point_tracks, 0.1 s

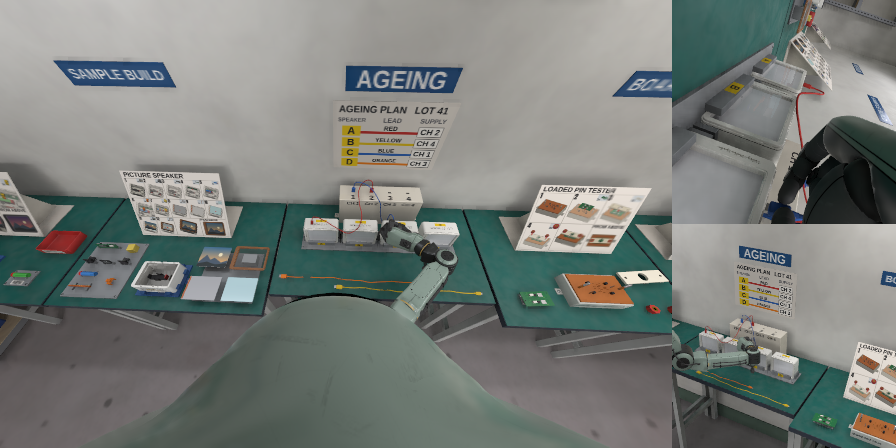R 234 1 937, -2 -60 80, -100 -5 -7, 0, tips 22 42 129, 25 67 132, 9 54 76, -14 51 67. Base. Camera 1676, 0 -58 -81
0: (398.0, 242.4, 0.841)
1: (393.2, 223.4, 0.938)
2: (388.5, 223.1, 0.936)
3: (0.022, 0.042, 0.129)
4: (0.025, 0.067, 0.132)
5: (0.009, 0.054, 0.076)
6: (-0.014, 0.051, 0.067)
base: (0.000, 0.000, 0.000)

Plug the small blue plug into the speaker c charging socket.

0: (396.6, 242.8, 0.845)
1: (393.2, 224.0, 0.942)
2: (388.4, 223.5, 0.941)
3: (0.026, 0.057, 0.121)
4: (0.028, 0.051, 0.122)
